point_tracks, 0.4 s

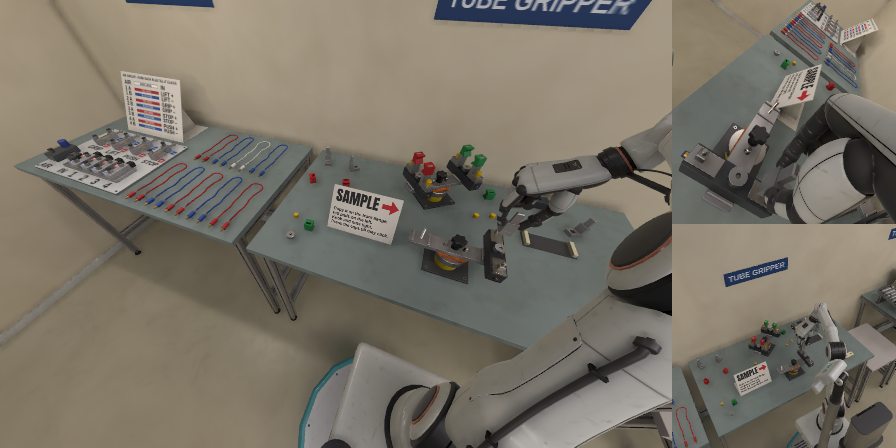R 468 -5 590, 0 66 75, -93 -28 24, 12, tips 22 43 176, 22 88 178, 9 64 89, -14 61 79, -31 59 72. Base. Camera 643, 0 -65 -76
0: (544.7, 185.4, 0.500)
1: (519.2, 222.8, 0.587)
2: (505.6, 219.5, 0.594)
3: (0.022, 0.043, 0.176)
4: (0.022, 0.088, 0.178)
5: (0.009, 0.064, 0.089)
6: (-0.014, 0.061, 0.079)
7: (-0.031, 0.059, 0.072)
base: (0.000, 0.000, 0.000)

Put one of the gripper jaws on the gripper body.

0: (541.2, 188.8, 0.507)
1: (514.1, 224.5, 0.595)
2: (505.8, 222.5, 0.600)
3: (0.023, 0.061, 0.172)
4: (0.025, 0.071, 0.173)
6: (-0.014, 0.062, 0.079)
7: (-0.030, 0.059, 0.072)
